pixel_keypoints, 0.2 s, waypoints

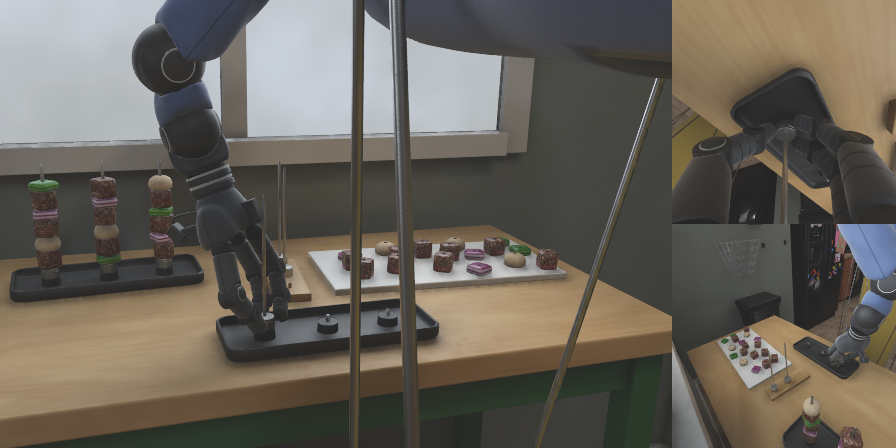R -99 122 974, 34 93 14, 28 -24 93, 22, tips 0 -22 177, 15 22 178, -15 21 178. Camera 414, 2 -97 -26

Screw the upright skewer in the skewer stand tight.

R398508511421638512431629491t500520492i500484494m500486495
